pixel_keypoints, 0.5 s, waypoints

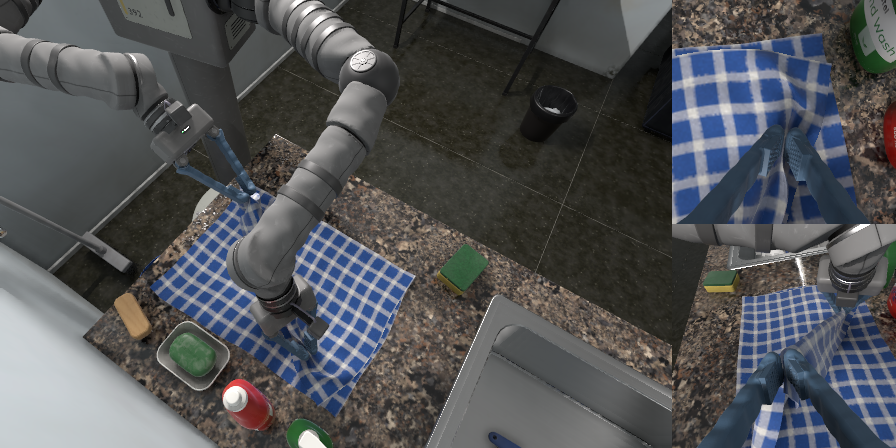R -162 -55 688, 66 67 32, -53 73 -43, 2. L -57 234 727, 21 73 65, -79 52 -32, 2. Camera 774, 4 -48 -87

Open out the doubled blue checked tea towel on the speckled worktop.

R356378500411448498406457502 L454608453469671460477664457
